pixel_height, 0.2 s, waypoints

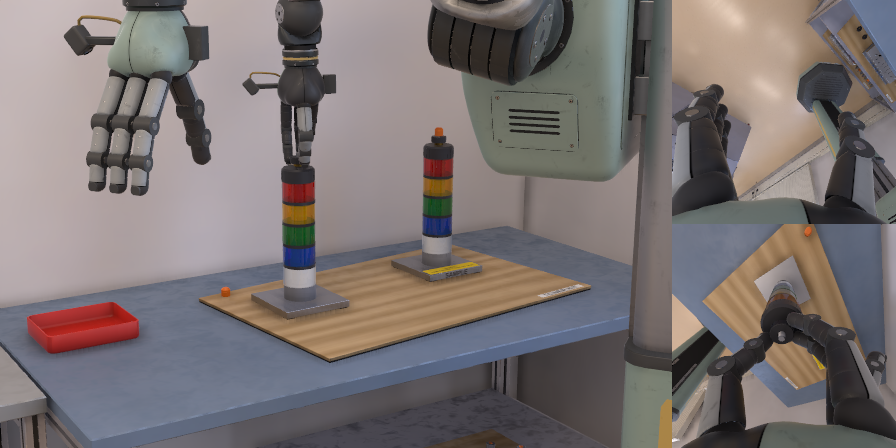R -56 338 1845, 2 100 0, -14 0 99, 21, tips 0 -22 145, 23 13 147, 0 17 146, -23 103 129. L -170 203 1069, 0 100 0, 40 0 92, 126, tips 0 76 145, 23 -74 147, 0 -74 147, -23 -74 147. Base. Camera 608, 0 24 97, 100 0 0

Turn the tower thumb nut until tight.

R301153271501576501484t500507498i500496498m500496499r500495505 L160161405500500500500 B500500501
